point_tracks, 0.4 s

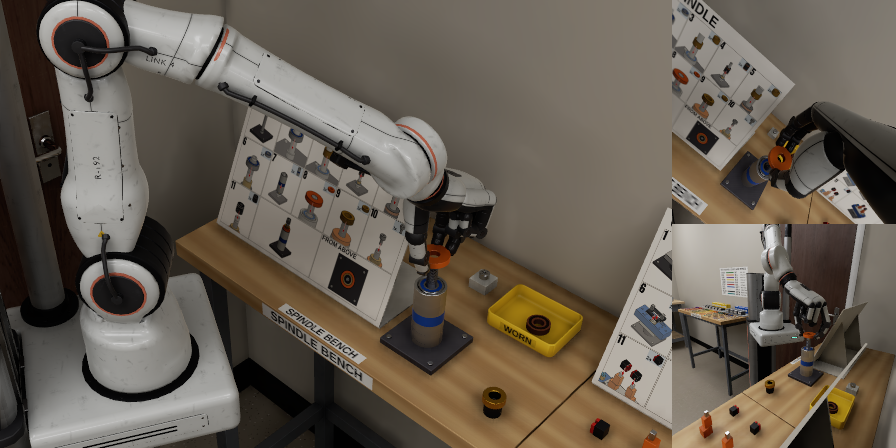R 151 43 1437, 1 79 62, 58 -51 64, 41, tips 22 35 176, 33 97 178, 9 98 177, -14 61 80, -31 59 72. Base. Camera 1078, 1 -80 -60
0: (437.9, 187.4, 1.363)
1: (422.9, 261.5, 1.418)
2: (443.5, 240.4, 1.457)
3: (0.022, 0.035, 0.176)
4: (0.033, 0.097, 0.178)
5: (0.009, 0.098, 0.177)
6: (-0.014, 0.061, 0.080)
7: (-0.031, 0.059, 0.072)
base: (0.000, 0.000, 0.000)

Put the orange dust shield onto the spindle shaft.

0: (437.4, 191.5, 1.365)
1: (425.0, 262.6, 1.424)
2: (440.5, 246.6, 1.454)
3: (0.023, 0.050, 0.173)
4: (0.032, 0.089, 0.176)
5: (0.009, 0.089, 0.175)
7: (-0.030, 0.059, 0.073)
